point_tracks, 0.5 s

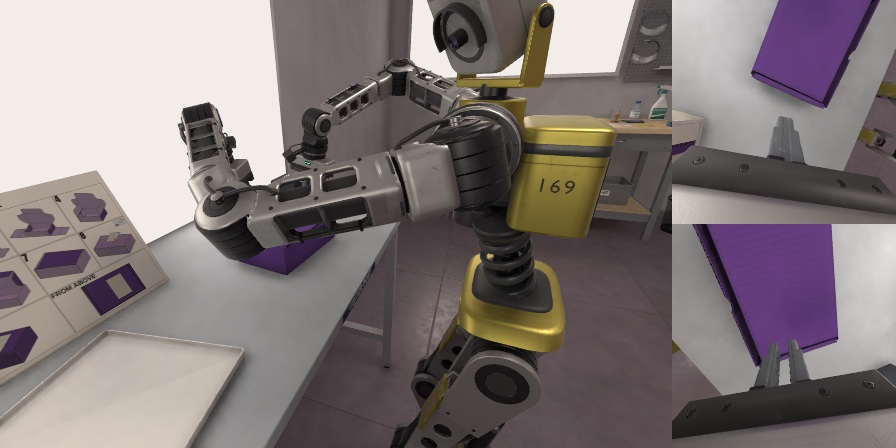R -76 -76 935, -14 86 49, -86 -35 38, 13. L -221 -26 748, 15 80 58, 95 5 -31, 0. Base. Camera 438, -3 -92 -40
0: (312.5, 155.1, 0.876)
1: (312.9, 198.0, 0.928)
2: (303.1, 194.2, 0.941)
10: (218.0, 163.2, 0.678)
11: (240.7, 211.5, 0.744)
12: (233.1, 211.2, 0.751)
base: (0.000, 0.000, 0.000)

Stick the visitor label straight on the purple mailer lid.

0: (327.8, 150.1, 0.994)
1: (320.0, 185.3, 1.061)
2: (309.9, 177.5, 1.073)
10: (218.0, 163.2, 0.678)
11: (240.7, 211.6, 0.745)
12: (233.0, 211.3, 0.751)
